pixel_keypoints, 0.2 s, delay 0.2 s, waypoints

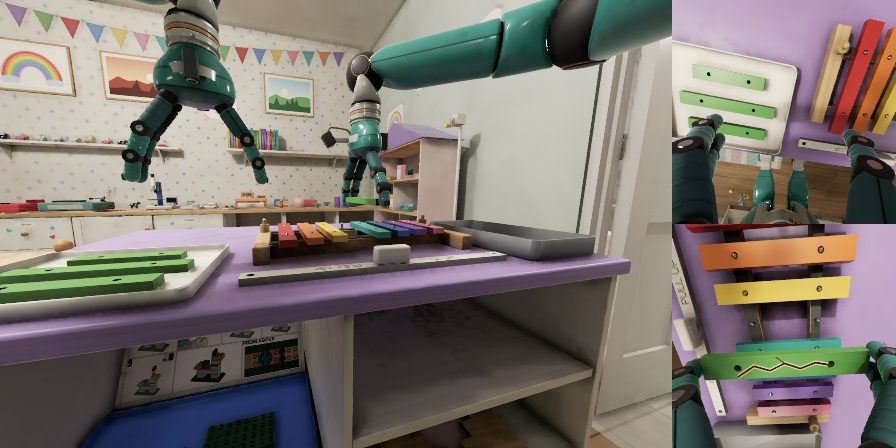R 55 -44 445, 0 99 13, -25 -12 96, 126, tips 0 -90 135, 12 90 136, -12 90 136. L -181 -71 306, 0 99 13, 92 -5 38, 126, tips 0 75 145, 12 -74 147, -12 -74 147. Camera 883, 0 -99 -13

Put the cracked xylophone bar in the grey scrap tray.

R553372500573468500536464500t500509505i500494504m500494503 L361281500
